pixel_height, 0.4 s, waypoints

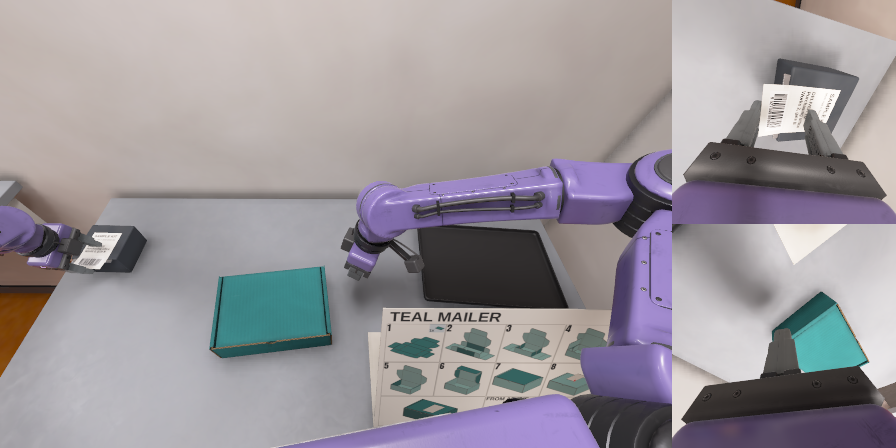R 42 566 298, -17 98 -2, -39 -9 -92, 0. L -625 649 385, 1 96 29, 2 -29 96, 60. Base. Head -9 53. Camera 739, 0 80 60, 100 0 0

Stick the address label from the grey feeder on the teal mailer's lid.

R354272173500500500501 L084250108 B500500500
